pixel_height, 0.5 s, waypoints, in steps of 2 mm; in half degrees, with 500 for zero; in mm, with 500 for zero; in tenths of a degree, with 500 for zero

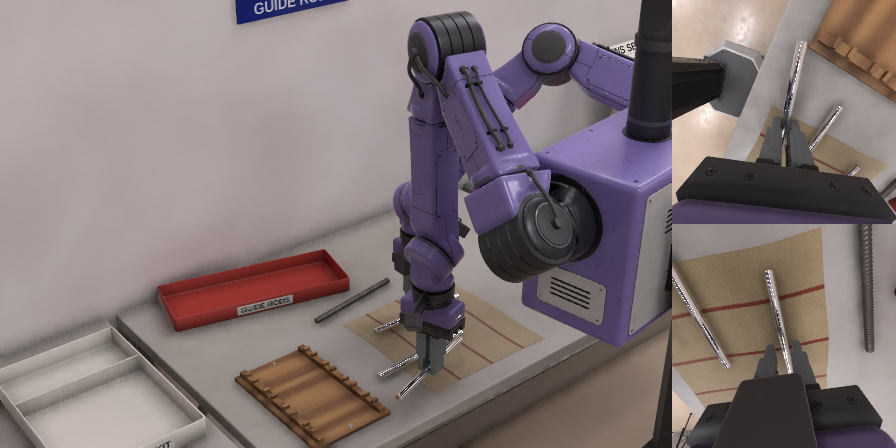R 132 983 1566, 0 100 0, -59 0 81, 23. L 138 969 1355, 0 100 0, -81 0 58, 12. Base. Camera 1815, -1 46 89, 100 2 0

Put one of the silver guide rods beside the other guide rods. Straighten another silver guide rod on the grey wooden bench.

R436280430500500500499 L430361423500500500495 B500500500
